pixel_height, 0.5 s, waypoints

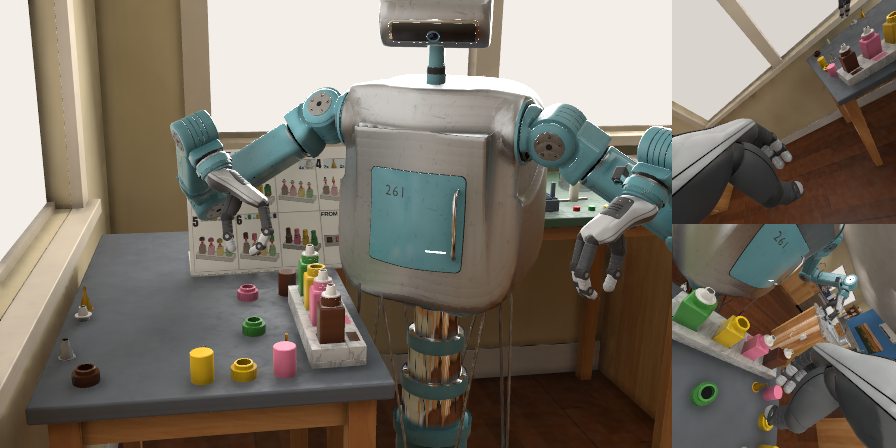R -160 405 1322, -7 97 -24, 95 -1 -30, 31, tips 15 24 124, 21 70 126, 4 70 125. L 392 390 1088, 0 100 0, 87 0 50, 31, tips 15 -24 124, 21 -70 125, 4 -70 125. Base. Camera 588, 0 26 96, 100 -1 0

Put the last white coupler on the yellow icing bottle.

R146260143513564492499t500500500i500500500m500499500 L597285198500500500501t500499500i500499500m500500500 B500500500
